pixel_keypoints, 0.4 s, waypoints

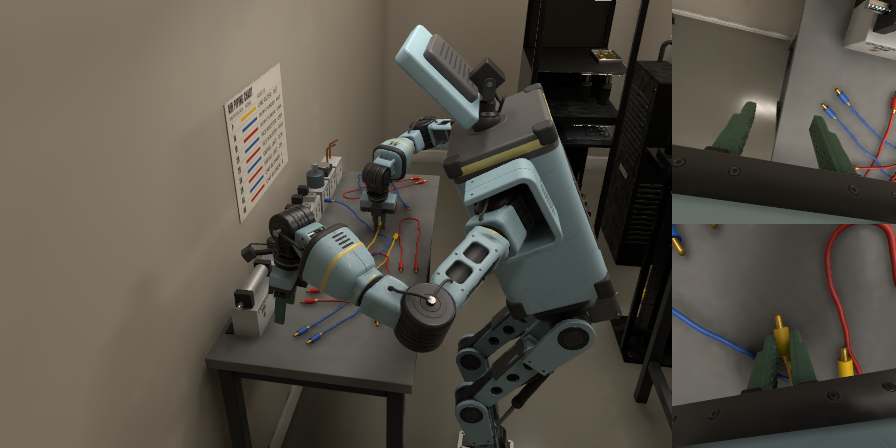R 146 2 1841, 11 73 68, 96 9 -25, 13. L -110 181 1193, -12 85 51, 23 -47 85, 60. Base. Camera 916, -4 -88 -48

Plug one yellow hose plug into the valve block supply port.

R543435480539477480545477484 L453556500 B500500500
